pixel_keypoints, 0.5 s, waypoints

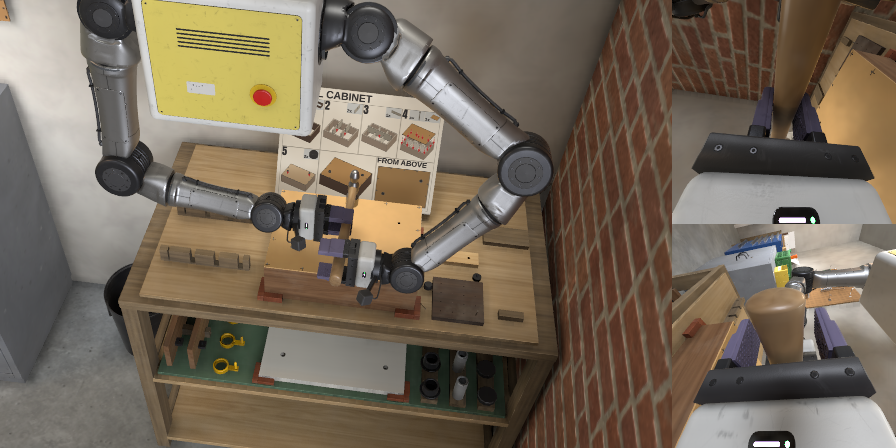R -24 73 1505, -99 -13 5, 5 -67 -74, 68. L 25 -4 1586, 99 13 -4, -6 69 72, 26. Base. Camera 1416, 5 -69 -73

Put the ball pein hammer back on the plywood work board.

R558542518502554519503507517 L456485500510499494511491505 B500500500
